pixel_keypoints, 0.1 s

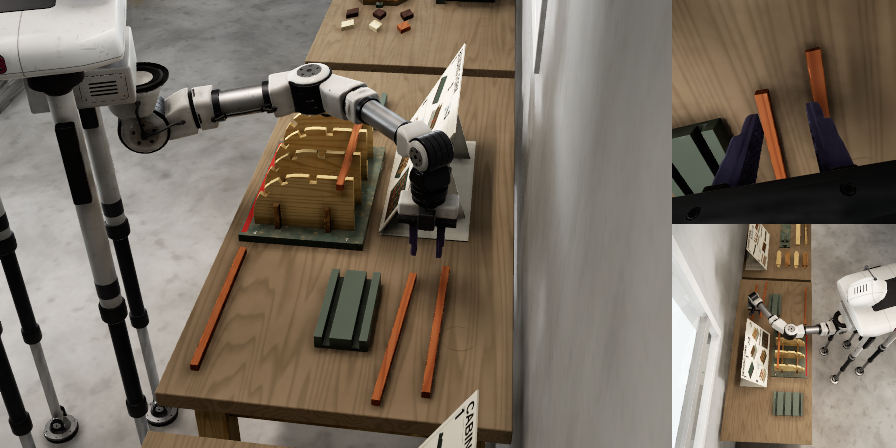R 177 49 1706, 2 81 59, 98 9 -17, 38. Base. Camera 1125, -3 -81 -58

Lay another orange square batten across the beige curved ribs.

R604490492587563492616567492
